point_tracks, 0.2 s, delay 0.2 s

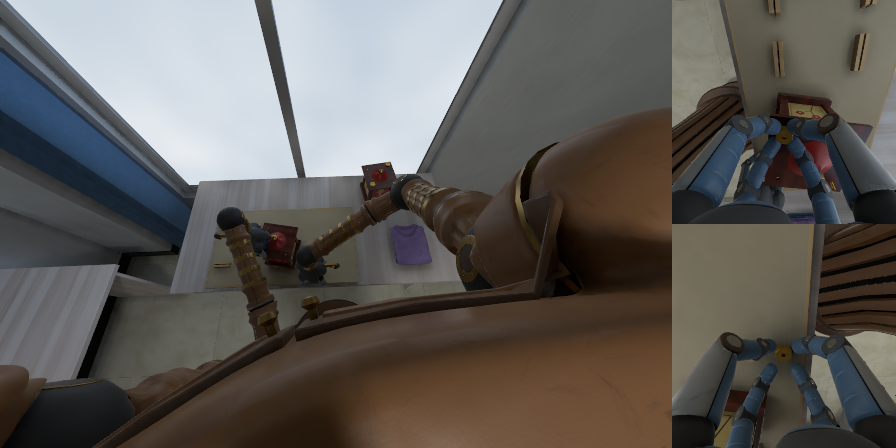R -106 242 1070, 0 44 90, -69 65 -32, 37, tips 0 -28 178, 29 0 179, -1 28 179, -28 1 179. L -328 110 956, 0 44 90, -69 -65 32, 20, tips 0 20 178, 19 0 178, 0 -20 178, -20 0 178. Camera 1848, 0 -44 -90
0: (310.4, 267.1, 0.963)
1: (317.2, 269.3, 1.080)
2: (308.6, 278.0, 1.061)
3: (0.000, -0.028, 0.178)
4: (0.029, 0.000, 0.179)
5: (-0.001, 0.028, 0.179)
6: (-0.028, 0.001, 0.179)
10: (248.5, 238.2, 0.848)
11: (255.5, 245.5, 0.963)
12: (261.0, 252.0, 0.950)
13: (0.000, 0.020, 0.178)
14: (0.019, 0.000, 0.178)
15: (0.000, -0.020, 0.178)
16: (-0.020, 0.000, 0.178)

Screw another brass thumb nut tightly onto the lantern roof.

0: (310.5, 267.1, 0.962)
1: (317.2, 269.3, 1.080)
2: (308.5, 278.0, 1.061)
6: (-0.029, 0.001, 0.179)
10: (248.3, 238.1, 0.849)
11: (255.4, 245.5, 0.963)
12: (260.7, 251.9, 0.951)
13: (0.000, 0.021, 0.178)
14: (0.020, 0.000, 0.178)
15: (0.000, -0.021, 0.178)
16: (-0.021, 0.000, 0.178)
